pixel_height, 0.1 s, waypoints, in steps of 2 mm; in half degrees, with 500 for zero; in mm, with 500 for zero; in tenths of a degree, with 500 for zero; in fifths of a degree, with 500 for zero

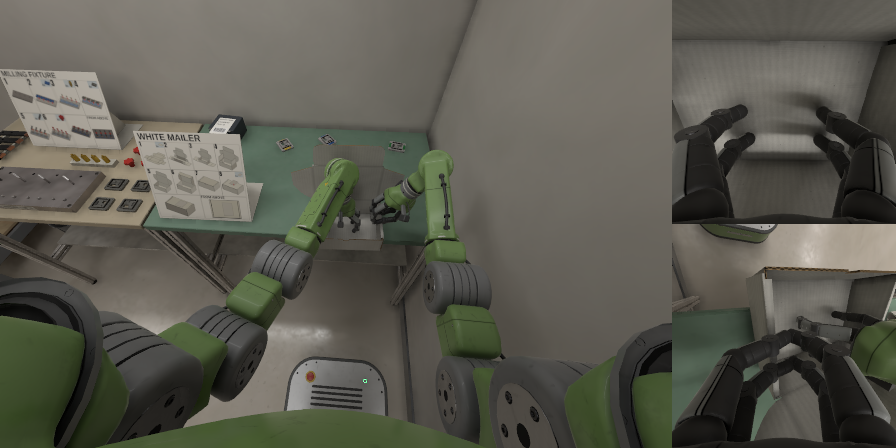R 137 658 472, -45 89 4, -89 -45 3, 0, tips 19 2 143, 18 9 148, -18 12 149, -18 4 142. L 16 727 487, 0 100 1, -100 0 5, 76, tips 19 43 146, 18 -49 146, -18 -43 146, -18 45 146. Base. Head 4 56. Camera 1604, 0 83 56, 100 0 0

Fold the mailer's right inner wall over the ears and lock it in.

R376217472497499500500t500517489i500460472m500457471r500525482 L339227433499499500495t500499500i500504500m500501500r500497501 B500500500 E500500
